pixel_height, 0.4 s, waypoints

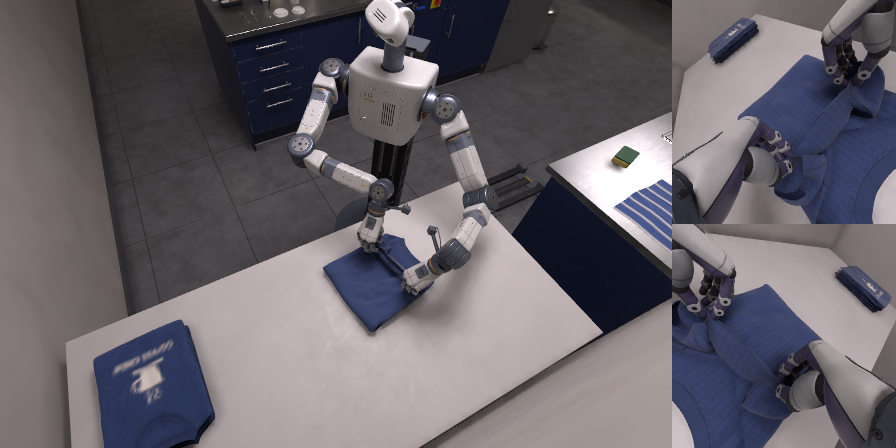R 146 1110 705, 22 97 1, -57 14 -81, 2, tips 16 41 122, 21 58 125, 4 59 125, -13 54 122, -27 57 109. L 258 1113 567, 9 98 18, 94 -14 31, 0, tips 16 -41 123, 22 -56 126, 4 -56 125, -12 -50 122, -27 -52 110. Base. Camera 1183, 0 81 59, 100 0 0

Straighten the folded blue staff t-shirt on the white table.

R376244073500500500523t498486502i500509500m500507500r500512500l500512500 L411280070t501489496i498509497m500504498r500499500l500500500 B500500500
